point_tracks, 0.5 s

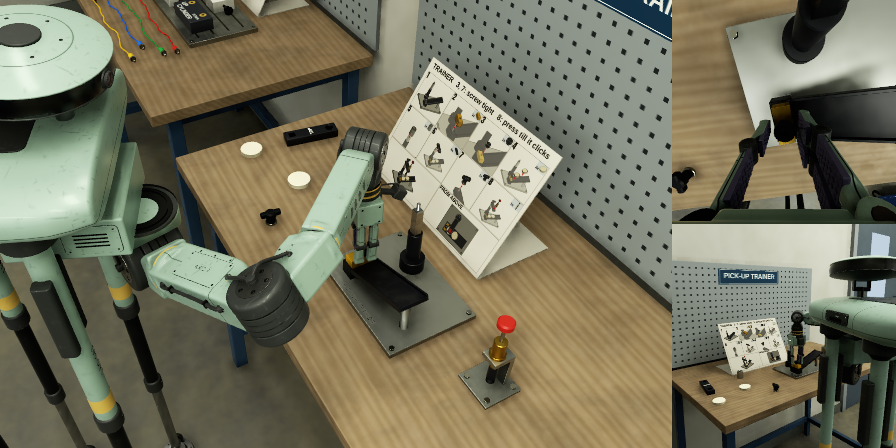R 51 45 1344, 0 72 69, 31 66 -69, 34. Base. Camera 1037, 1 -73 -69
0: (362.2, 200.9, 1.261)
1: (356.0, 236.4, 1.362)
2: (365.0, 254.7, 1.325)
base: (0.000, 0.000, 0.000)

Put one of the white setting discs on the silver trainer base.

0: (356.3, 181.8, 1.250)
1: (351.6, 218.6, 1.352)
2: (361.1, 236.5, 1.316)
